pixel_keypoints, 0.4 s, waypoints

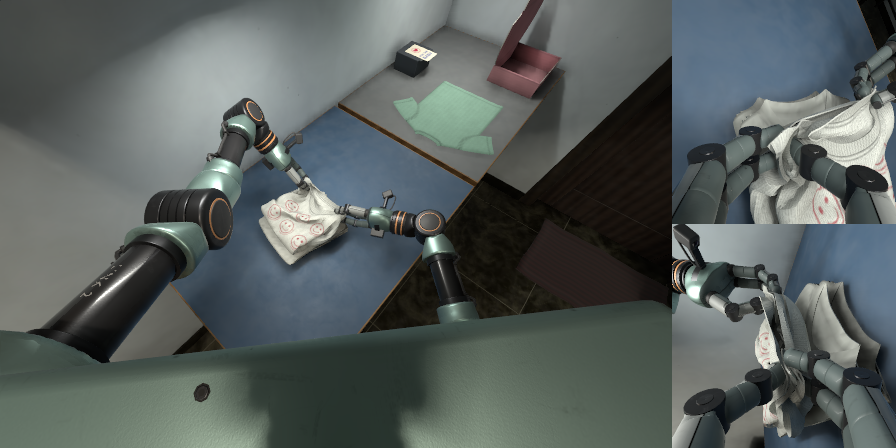R 9 -32 713, -89 -18 41, 34 31 89, 0, tips 0 -5 142, 12 8 145, -12 11 146. L -88 -111 760, 54 58 61, 29 55 -78, 0, tips 0 9 143, 12 -7 145, -12 -9 145. Base. Camera 1475, 0 -49 -87

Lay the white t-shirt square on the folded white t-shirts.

R546494516503482521506487519t500516491i500484493m500482492 L441403519472446517469443517t500480489i500514493m500516492 B500500500
